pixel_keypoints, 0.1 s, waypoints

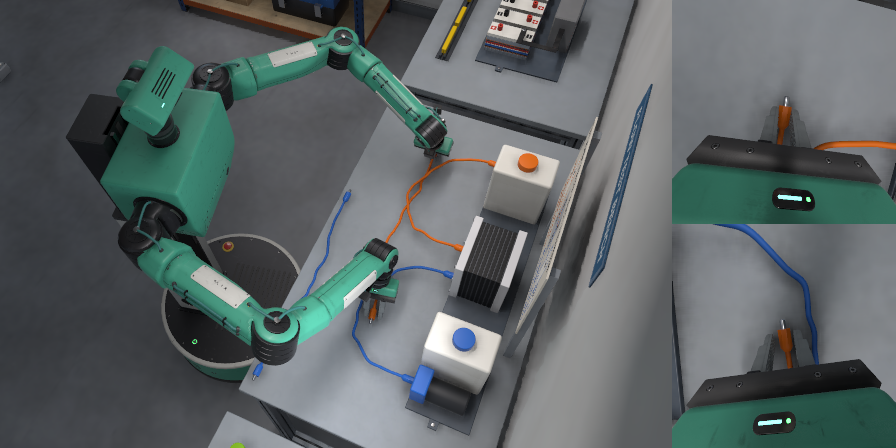R 104 244 1644, -4 79 61, -96 -20 19, 28. L 318 -233 1904, 22 15 96, 91 32 -26, 16. Base. Camera 1564, -7 -50 -86

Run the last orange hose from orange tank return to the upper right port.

R540583501545633501528627501 L595374500601392501594389499 B500500500
